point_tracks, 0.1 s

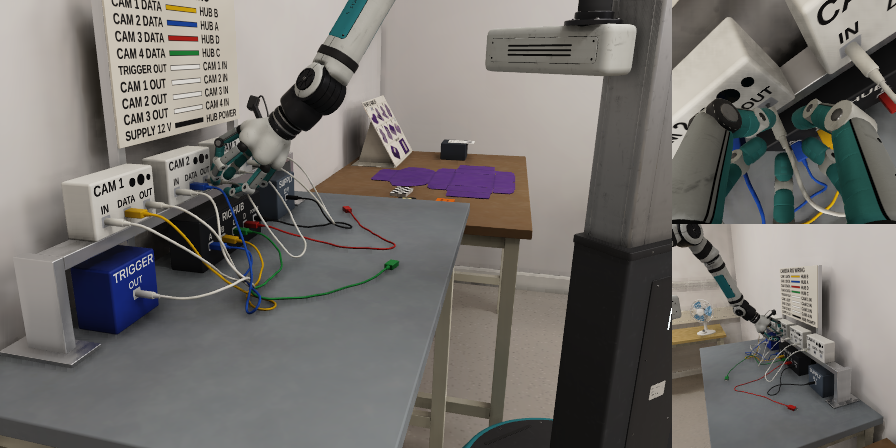R -206 -84 1089, -71 58 40, 64 77 3, 34, tips 0 -25 147, 24 -8 147, 15 20 147, -15 20 147, -24 -8 146. Base. Camera 401, 0 -96 -29
0: (268.2, 137.6, 1.041)
1: (216.3, 167.2, 1.088)
2: (235.0, 189.5, 1.090)
3: (0.000, -0.025, 0.147)
4: (0.024, -0.008, 0.147)
5: (0.015, 0.020, 0.147)
6: (-0.015, 0.020, 0.147)
7: (-0.024, -0.008, 0.146)
base: (0.000, 0.000, 0.000)

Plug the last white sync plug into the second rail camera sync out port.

0: (267.8, 137.1, 1.041)
1: (216.2, 167.0, 1.088)
2: (234.4, 188.7, 1.090)
3: (0.000, -0.023, 0.147)
4: (0.023, -0.008, 0.147)
5: (0.014, 0.019, 0.147)
6: (-0.014, 0.019, 0.147)
7: (-0.022, -0.007, 0.146)
